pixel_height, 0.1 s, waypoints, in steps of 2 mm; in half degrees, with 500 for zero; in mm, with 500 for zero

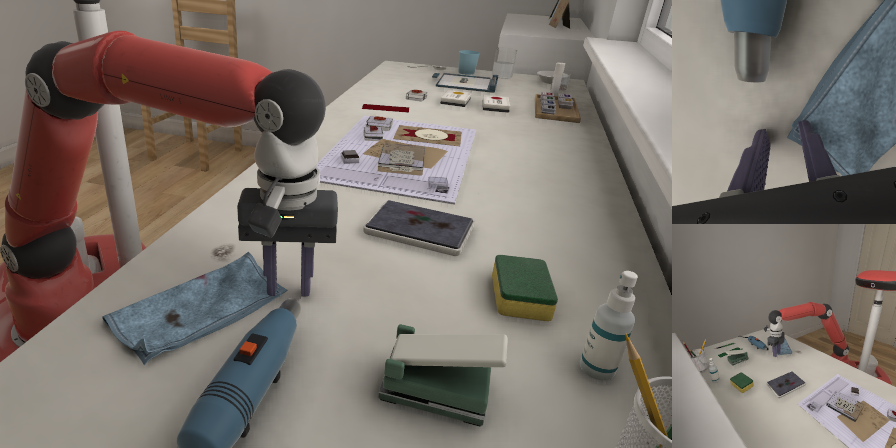R -46 380 549, -1 100 0, -100 -1 -2, 31. Camera 1134, 2 47 88, 100 -3 0

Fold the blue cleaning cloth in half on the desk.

R288282378500500499499
